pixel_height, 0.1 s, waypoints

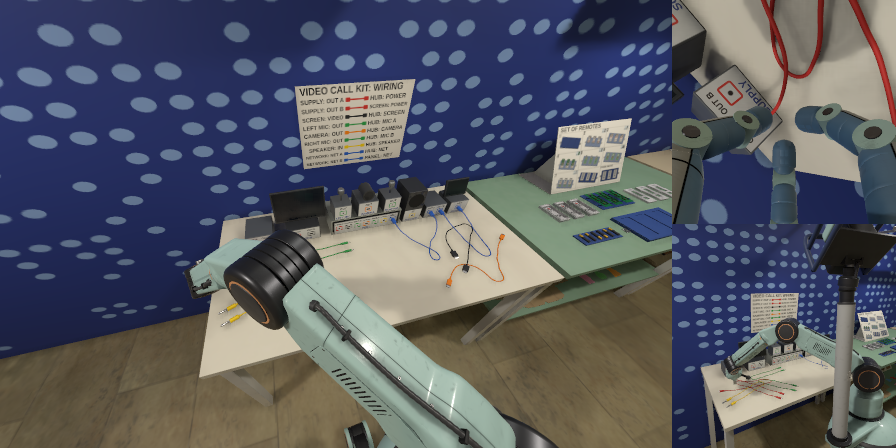R -307 659 477, 6 72 70, -87 38 -32, 20, tips 0 -18 147, 16 9 146, -16 9 147. Base. Head -14 44. Camera 731, 0 69 72, 100 0 0

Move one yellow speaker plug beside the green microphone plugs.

R249265073489526518501t500500500i500501501m500500501 B500500500 E503502
